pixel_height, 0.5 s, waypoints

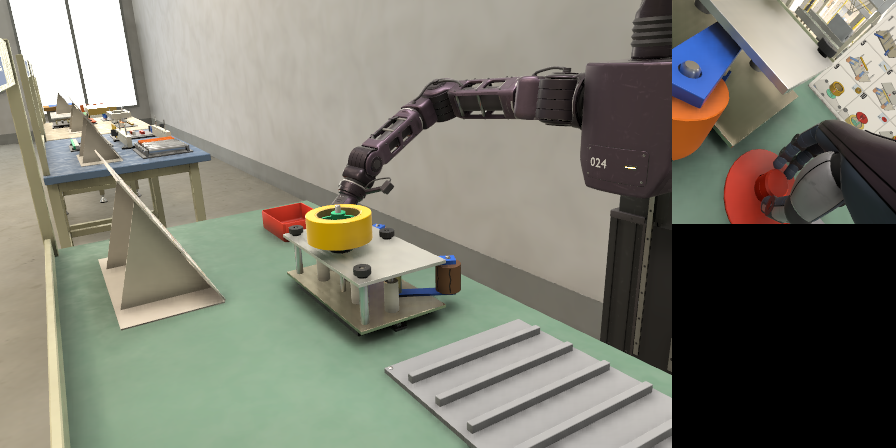R -18 418 1143, 0 100 0, -79 0 -61, 26, tips 12 19 105, 19 59 106, 3 58 105, -9 36 47, -18 35 43. Base. Camera 445, -2 30 95, 100 7 0

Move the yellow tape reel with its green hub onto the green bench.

R337208121500505500554t501469499i500530499m502532500r500497507l500498504
